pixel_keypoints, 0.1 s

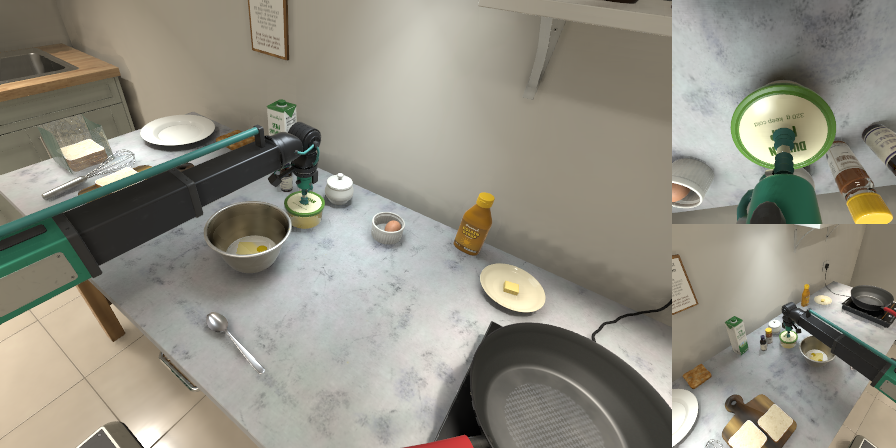R -89 -63 990, -6 77 64, -80 -42 43, 0. Camera 650, 6 -77 -64

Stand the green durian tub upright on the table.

R468411502475472493460460510
